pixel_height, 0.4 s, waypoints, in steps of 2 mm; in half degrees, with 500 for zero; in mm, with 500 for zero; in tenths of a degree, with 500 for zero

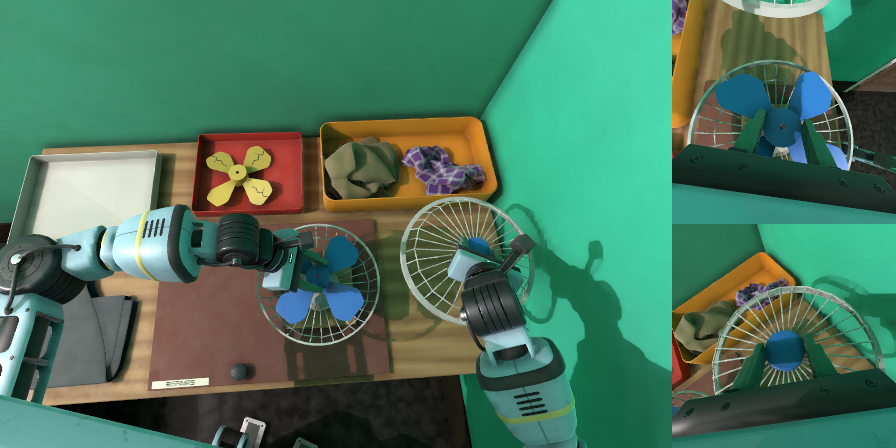R 296 681 217, 27 72 64, 92 0 -39, 50. L -15 747 181, 63 77 -9, -14 0 -99, 48. Base. Camera 1729, 3 93 37, 100 -3 0

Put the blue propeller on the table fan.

R477249524500500500489 L317275485500500500489
